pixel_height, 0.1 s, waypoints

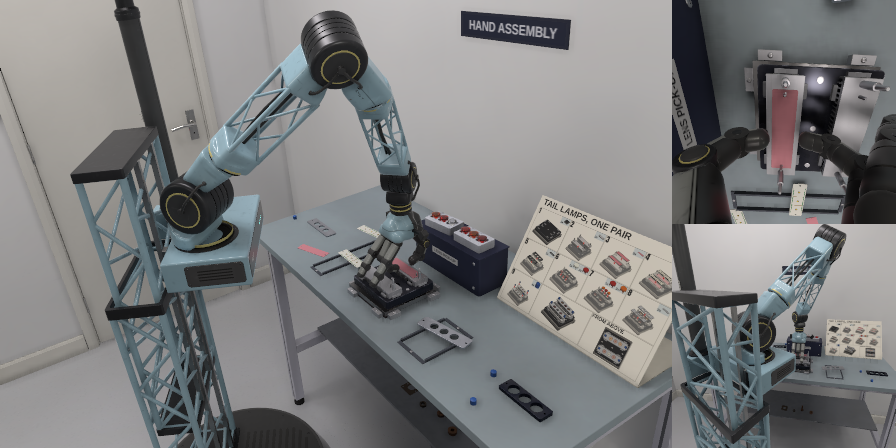R 107 869 1391, 1 100 0, -86 1 -51, 35, tips 0 -30 158, 30 124 158, 0 28 160, -30 124 157. Base. Camera 936, -5 46 89, 99 10 0

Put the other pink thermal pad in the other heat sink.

R402256097500500500501t500499500i500500499m500500500r500500500 B500500500
